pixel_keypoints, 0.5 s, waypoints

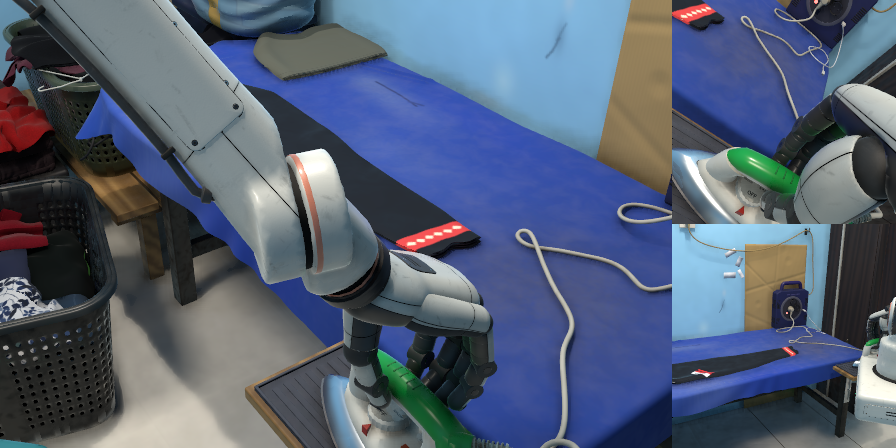R 64 157 793, -1 84 55, 81 -32 49, 25, tips 22 43 176, 30 89 179, 6 89 178, -18 89 173, -40 84 155. Camera 691, 0 -83 -55

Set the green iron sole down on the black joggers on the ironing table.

R572533469554694476577676467t501530490i499481494m500490496r501495498l500500500
